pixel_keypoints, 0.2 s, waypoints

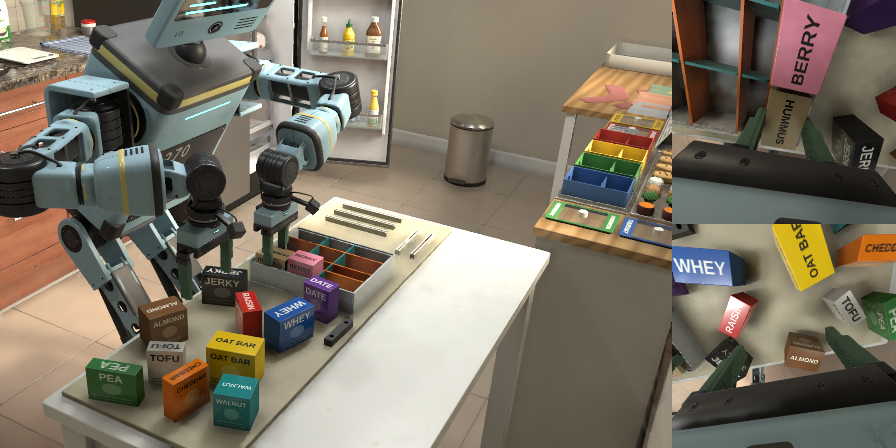R -243 103 1407, -5 90 43, -47 36 -81, 110. L -137 69 1688, -6 91 42, -48 35 -81, 48. Base. Camera 876, 5 -90 -43

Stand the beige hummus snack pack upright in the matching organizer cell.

R370494500 L440472500429555496449534504
